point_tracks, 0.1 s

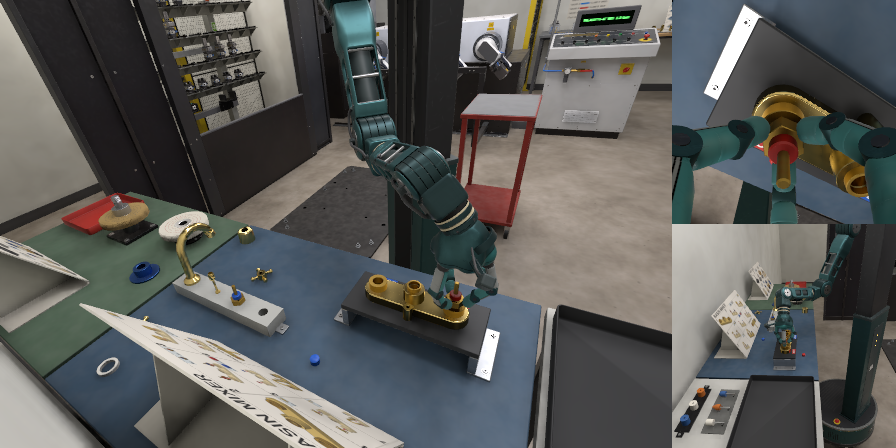R 214 131 587, 10 83 54, -87 -19 45, 24, tips 0 -21 151, 17 10 151, -18 10 151. Base. Camera 568, -10 -84 -54
0: (461.8, 242.1, 0.522)
1: (467.0, 299.4, 0.577)
2: (441.7, 292.3, 0.597)
3: (0.000, -0.021, 0.151)
4: (0.017, 0.010, 0.151)
5: (-0.018, 0.010, 0.151)
base: (0.000, 0.000, 0.000)

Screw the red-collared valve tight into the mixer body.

0: (461.6, 241.3, 0.522)
1: (461.3, 299.8, 0.577)
2: (448.0, 290.7, 0.598)
3: (0.000, -0.013, 0.148)
4: (0.007, 0.004, 0.146)
5: (-0.007, 0.003, 0.145)
